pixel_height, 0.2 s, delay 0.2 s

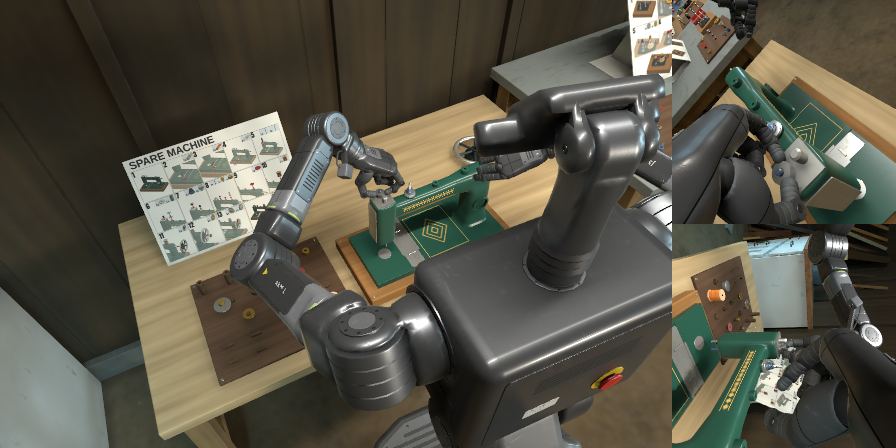R 260 755 793, -54 68 50, -78 -19 -60, 10, tips 15 29 124, 15 64 125, 6 43 75, -10 40 66, -22 39 59. L 35 799 789, 0 100 0, -99 0 -16, 8, tips 20 -30 106, 18 -62 108, 7 -45 63, -10 -43 56, -22 -41 51. Base. Camera 1036, -6 75 66, 100 8 0

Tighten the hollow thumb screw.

R482173280500500500501t500500500i499501501m500500500r500500499l500500500 L379195235500506500492t497488494i502513493m500501501r500500500l500500500 B500500500
